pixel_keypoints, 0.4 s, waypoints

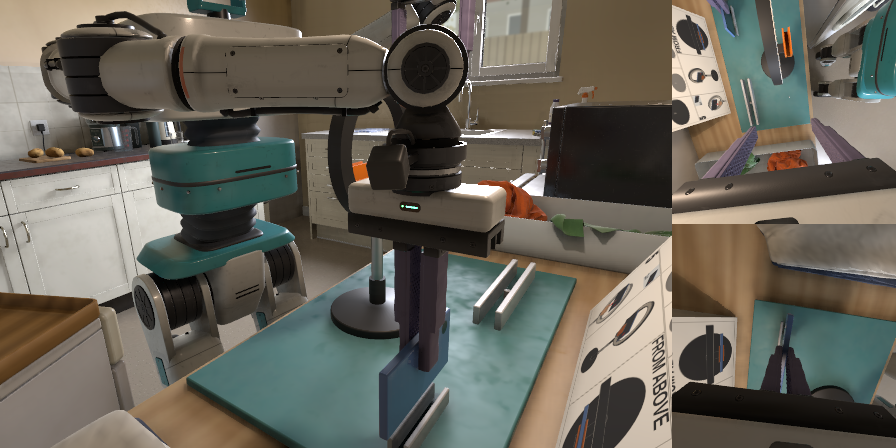R 81 125 405, 4 96 29, -81 -14 57, 8. L 158 -249 694, 4 96 29, -81 -14 57, 100. Base. Camera 1161, -4 -96 -29

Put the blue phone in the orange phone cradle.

R469323537484509541468504529 L594159500561281500627274500 B500500500
